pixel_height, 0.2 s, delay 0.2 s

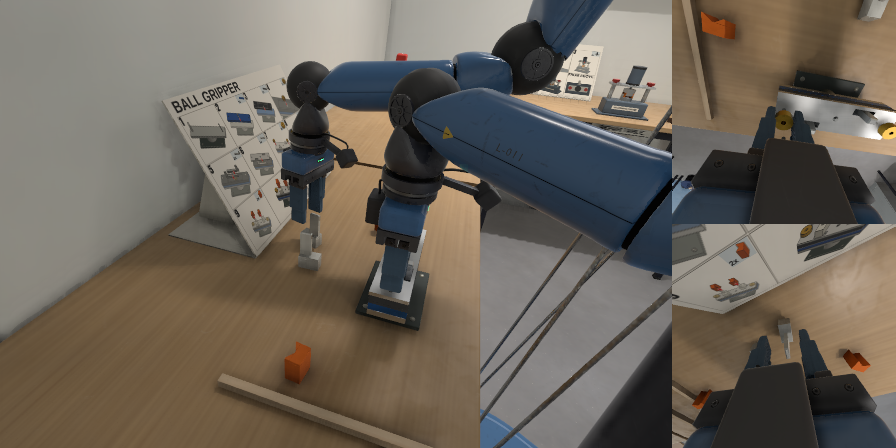R -32 353 618, 0 100 0, 54 0 84, 42. L 99 318 396, 0 100 0, 32 0 95, 25. Base. Camera 426, 3 52 85, 100 -6 0

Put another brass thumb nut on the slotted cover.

L393275104500500500494
